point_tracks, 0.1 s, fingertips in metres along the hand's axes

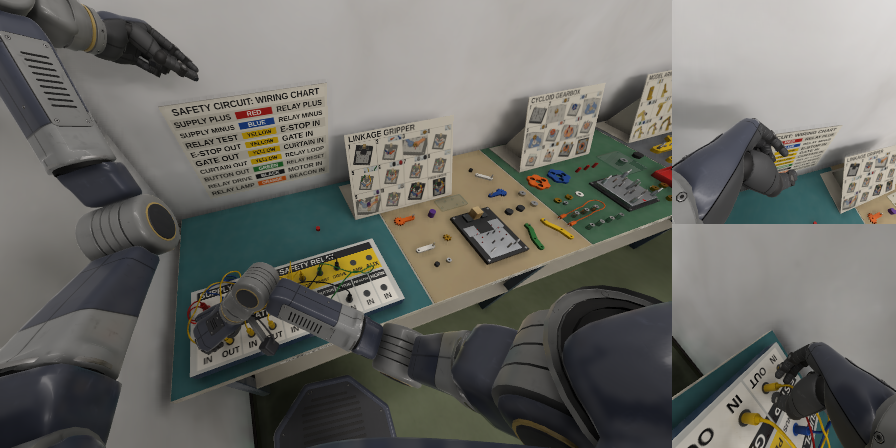R -265 270 583, -16 46 87, -82 42 -38, 19, tips 15 30 124, 24 64 126, 6 64 126, -10 39 64, -22 40 58. L -283 -299 473, 66 26 70, 33 74 -58, 12, tips 15 -28 125, 15 -66 126, 7 -43 74, -10 -40 66, -21 -39 59. Base. Head -11 52. Camera 708, 0 -62 -78
0: (210.0, 332.2, 0.478)
1: (232.5, 331.0, 0.590)
2: (216.4, 340.7, 0.575)
3 thumb: (0.015, 0.030, 0.124)
4 index: (0.024, 0.064, 0.126)
5 middle: (0.006, 0.064, 0.126)
6 ring: (-0.010, 0.039, 0.064)
7 little: (-0.022, 0.040, 0.058)
10: (107.9, 16.2, 0.389)
11: (189.2, 72.1, 0.464)
12: (189.5, 66.1, 0.482)
13 thumb: (0.015, -0.028, 0.125)
14 index: (0.015, -0.066, 0.126)
15 middle: (0.007, -0.043, 0.074)
16 ring: (-0.010, -0.040, 0.066)
17 little: (-0.021, -0.039, 0.059)
base: (0.000, 0.000, 0.000)
head: (-0.192, 0.899)

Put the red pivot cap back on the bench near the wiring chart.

0: (207.1, 330.5, 0.467)
1: (233.3, 327.9, 0.582)
2: (211.2, 341.1, 0.562)
3 thumb: (0.015, 0.024, 0.124)
4 index: (0.023, 0.069, 0.125)
5 middle: (0.006, 0.070, 0.125)
6 ring: (-0.010, 0.040, 0.065)
7 little: (-0.022, 0.040, 0.059)
10: (108.3, 16.5, 0.389)
11: (189.5, 72.4, 0.464)
12: (189.8, 66.3, 0.482)
17 little: (-0.021, -0.039, 0.060)
head: (-0.190, 0.898)
